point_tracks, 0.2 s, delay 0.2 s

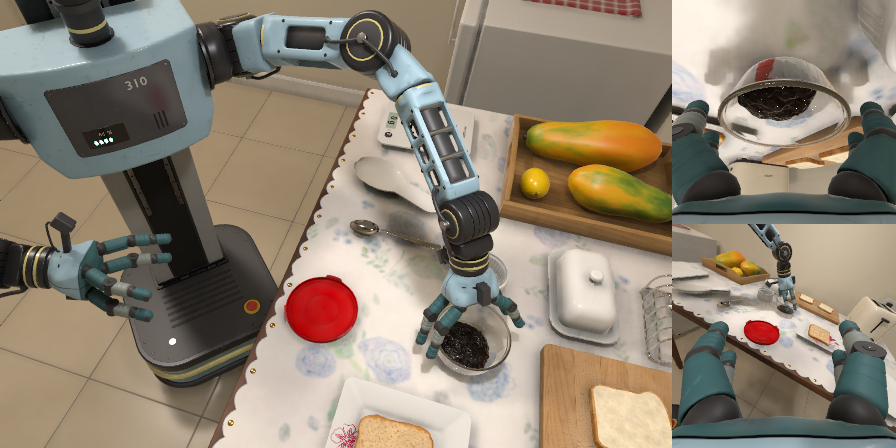R -267 74 705, 98 9 16, 9 54 -84, 112, tips 19 -66 131, 19 66 131, -19 66 131, -19 -66 131. L 225 184 809, 14 88 45, 94 -26 21, 112, tips 19 82 121, 19 -81 121, -19 -81 121, -19 81 121. Camera 1543, 1 -62 -79
0: (64.0, 267.7, 0.685)
1: (161.7, 247.3, 0.760)
2: (141.1, 304.3, 0.650)
3: (0.019, -0.066, 0.131)
4: (0.019, 0.066, 0.131)
5: (-0.019, 0.066, 0.131)
6: (-0.019, -0.066, 0.131)
10: (468.1, 273.2, 0.755)
11: (503.3, 320.8, 0.823)
12: (433.9, 345.0, 0.795)
13: (0.019, 0.082, 0.121)
14: (0.019, -0.081, 0.121)
15: (-0.019, -0.081, 0.121)
16: (-0.019, 0.081, 0.121)

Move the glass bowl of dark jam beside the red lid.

0: (64.0, 267.8, 0.685)
1: (161.7, 247.3, 0.760)
2: (141.1, 304.3, 0.650)
10: (468.3, 275.3, 0.756)
11: (503.6, 322.7, 0.824)
12: (434.3, 347.0, 0.797)
13: (0.019, 0.077, 0.124)
14: (0.019, -0.076, 0.125)
15: (-0.019, -0.076, 0.125)
16: (-0.019, 0.076, 0.125)
